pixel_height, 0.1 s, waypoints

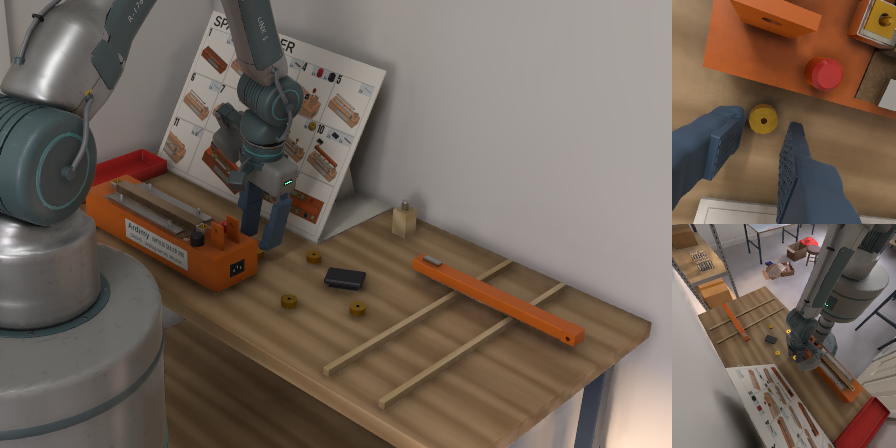R -102 854 1571, -11 99 10, -73 -15 67, 32. Base. Camera 895, 2 47 88, 100 -4 0

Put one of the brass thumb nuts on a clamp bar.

R250235031500500500500 B500500500
